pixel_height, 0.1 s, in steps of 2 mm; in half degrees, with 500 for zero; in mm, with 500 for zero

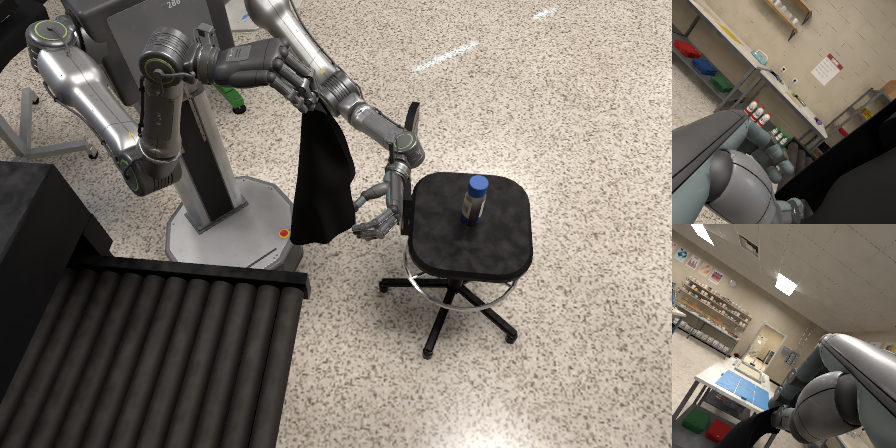R -86 635 725, 67 74 -4, 73 -67 -13, 0, tips 16 49 148, 27 61 150, 5 57 149, -15 58 145, -33 59 130. L -26 1054 737, -88 18 -44, -45 -1 89, 28, tips 18 -32 148, 25 -78 149, 5 -78 149, -15 -79 145, -33 -81 130. Camera 2145, -5 82 57, 100 7 0

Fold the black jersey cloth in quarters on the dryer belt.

R310090755500500500501t503517494i497489496m499497499r500500500l500500500 L351220546500500500495t500494499i500502500m500500500r500504500l500505500
